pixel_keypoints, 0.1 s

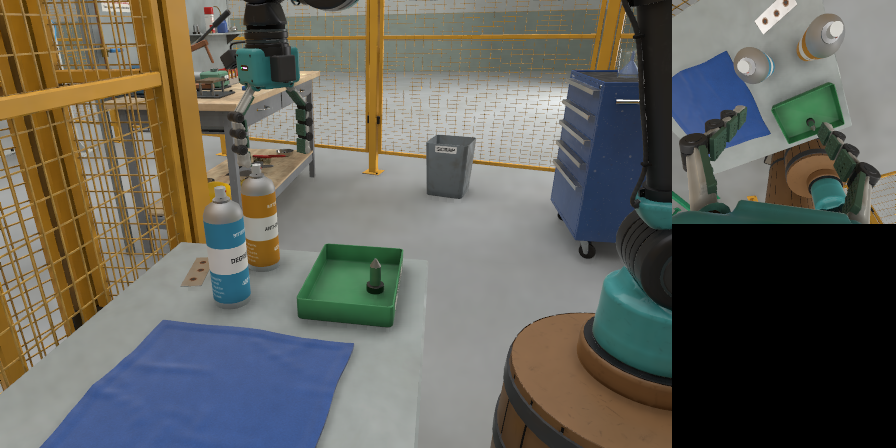R -97 -111 771, 2 92 38, 74 -27 61, 102. Camera 1252, -2 -92 -38

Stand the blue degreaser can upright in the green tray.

R406282498377407503445389493
